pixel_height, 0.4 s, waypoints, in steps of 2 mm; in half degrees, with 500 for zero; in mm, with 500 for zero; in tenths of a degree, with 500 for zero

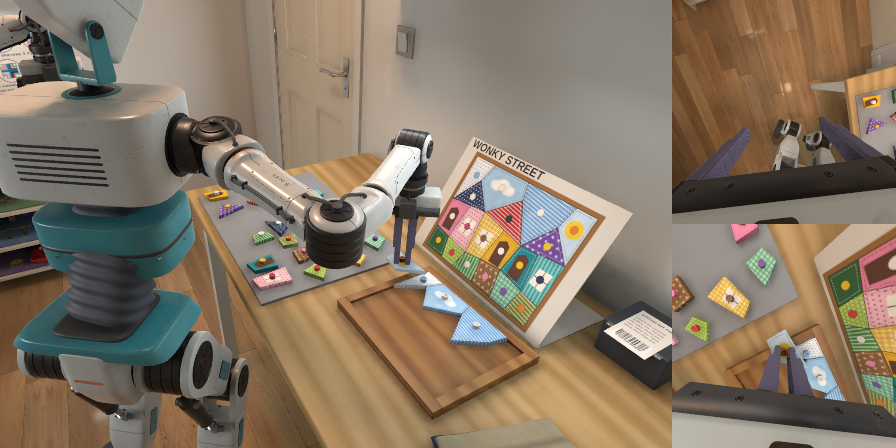R 145 593 840, -1 100 0, 99 1 -12, 12. L -686 406 1159, 0 100 0, 93 0 37, 128. Base. Camera 1451, 0 52 86, 100 0 0

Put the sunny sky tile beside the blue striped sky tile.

R430275428500553499488 L069125523 B500500500
